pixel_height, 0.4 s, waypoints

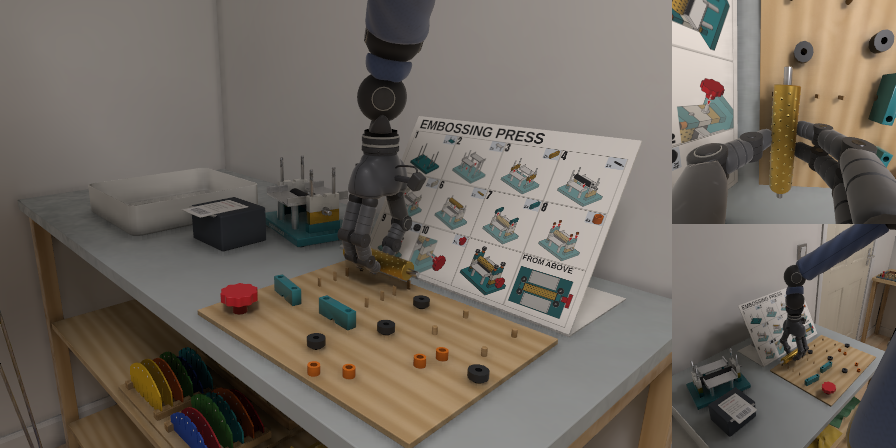R 71 332 893, 0 100 0, -73 0 -68, 25, tips 0 -25 176, 15 23 178, -15 23 178. Base. Camera 389, 0 29 96, 100 0 0

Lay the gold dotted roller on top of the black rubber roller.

R356213119500507500485t500530486i500478491m500475490 B500500500
